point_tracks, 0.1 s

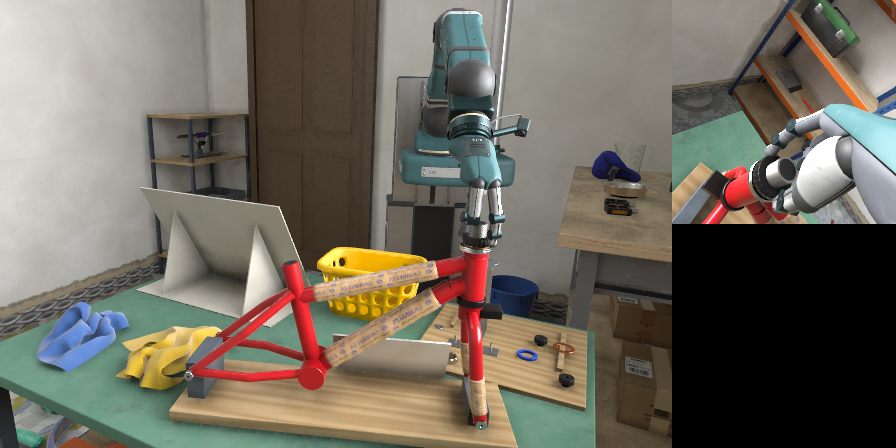R 202 13 691, -1 97 26, -15 25 -96, 15, tips -2 25 124, 32 65 125, 6 45 71. Base. Camera 1234, 2 -97 -26
0: (484.3, 147.8, 0.660)
1: (474.9, 229.1, 0.707)
2: (478.1, 235.7, 0.674)
3: (-0.002, 0.025, 0.124)
4: (0.032, 0.065, 0.125)
5: (0.006, 0.045, 0.071)
base: (0.000, 0.000, 0.000)

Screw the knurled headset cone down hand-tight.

0: (484.4, 147.9, 0.660)
1: (475.4, 230.2, 0.702)
2: (477.6, 234.7, 0.679)
3: (0.012, 0.033, 0.123)
4: (0.023, 0.058, 0.122)
5: (0.006, 0.045, 0.070)
